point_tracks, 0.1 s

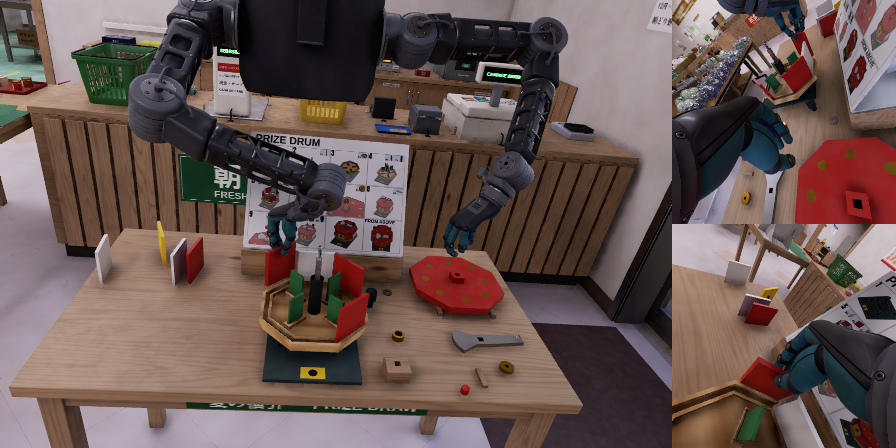R -126 55 1047, -13 87 48, -70 -42 57, 3, tips 15 37 124, 24 54 126, 6 56 125, -10 42 56. L 294 61 1106, -10 88 47, 85 -17 50, 16, tips 15 -31 124, 24 -62 125, 6 -62 125, -10 -40 66. Base. Camera 1516, 10 -88 -47
0: (284.2, 200.4, 0.989)
1: (283.4, 249.3, 1.041)
2: (277.0, 244.7, 1.054)
3: (0.015, 0.037, 0.124)
4: (0.024, 0.054, 0.126)
5: (0.006, 0.056, 0.125)
6: (-0.010, 0.042, 0.056)
10: (468.2, 203.7, 1.050)
11: (461.6, 246.6, 1.115)
12: (451.1, 249.6, 1.097)
13: (0.015, -0.031, 0.124)
14: (0.024, -0.062, 0.125)
15: (0.006, -0.062, 0.125)
16: (-0.010, -0.040, 0.066)
base: (0.000, 0.000, 0.000)

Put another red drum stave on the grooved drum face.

0: (284.1, 200.9, 0.989)
1: (283.2, 249.6, 1.041)
2: (277.7, 245.6, 1.053)
3: (0.016, 0.052, 0.119)
4: (0.022, 0.046, 0.123)
5: (0.005, 0.049, 0.122)
10: (468.0, 203.7, 1.050)
11: (461.4, 246.6, 1.115)
12: (450.9, 249.6, 1.097)
